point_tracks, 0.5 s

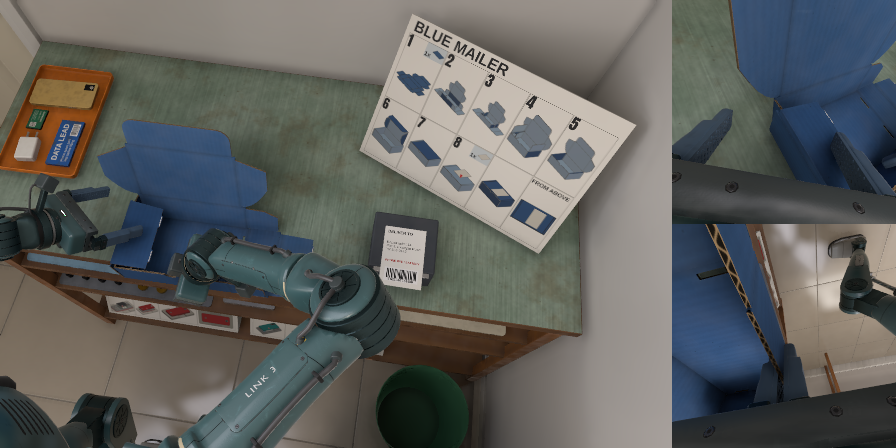R -278 106 986, -43 29 85, -14 91 -39, 3. L -407 -23 997, 61 -22 76, 68 64 -37, 106. Base. Camera 984, 1 -40 -92
0: (199.2, 265.8, 0.884)
1: (186.7, 274.6, 0.991)
2: (183.7, 286.2, 0.982)
10: (52.6, 224.7, 0.906)
11: (136.0, 232.3, 0.974)
12: (100.2, 189.9, 1.020)
base: (0.000, 0.000, 0.000)

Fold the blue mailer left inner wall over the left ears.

0: (199.2, 265.7, 0.885)
1: (186.7, 275.4, 0.991)
2: (184.0, 285.7, 0.983)
10: (53.9, 214.0, 0.936)
11: (134.6, 230.9, 0.978)
12: (113.8, 180.4, 1.036)
